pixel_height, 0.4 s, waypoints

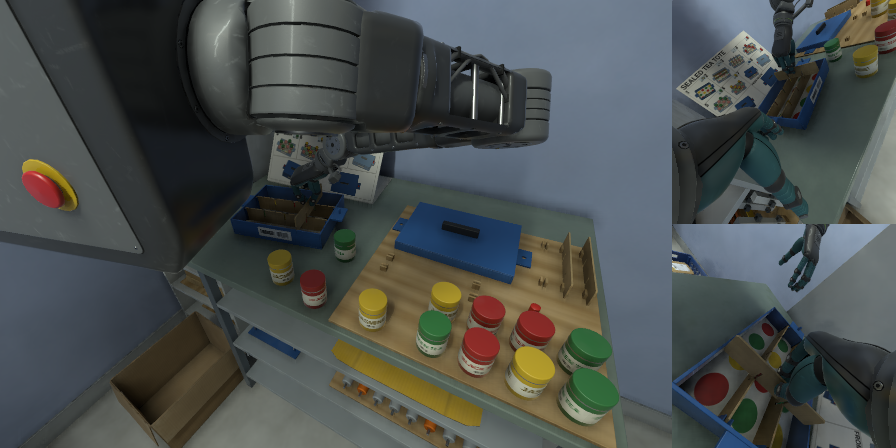R -99 453 735, 1 97 23, -97 -5 24, 0, tips 16 38 124, 22 50 125, 7 49 125, -10 43 56. L -437 418 680, 0 100 0, -86 0 -50, 96, tips 15 12 123, 21 -106 124, 4 -106 125, -13 -107 122. Base. Camera 532, -3 59 81, 100 5 0

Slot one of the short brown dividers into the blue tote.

R307201076500499501500t500527487i498490495m498486491r500499500 L177205114 B500500500
